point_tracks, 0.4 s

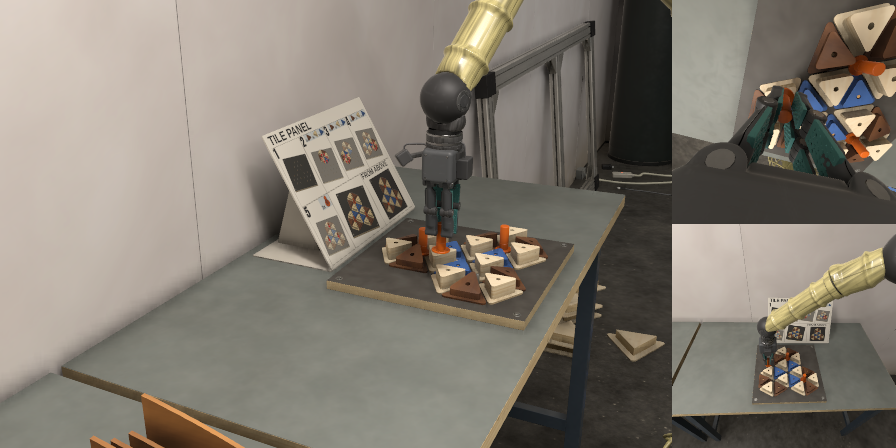R 192 1 1376, 2 94 35, 44 -32 84, 14. Base. Camera 625, -3 -94 -35
0: (442.7, 159.7, 1.335)
1: (437.7, 226.7, 1.362)
2: (443.7, 220.7, 1.390)
base: (0.000, 0.000, 0.000)

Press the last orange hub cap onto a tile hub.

0: (478.9, 175.6, 1.340)
1: (474.9, 240.7, 1.373)
2: (478.0, 237.0, 1.390)
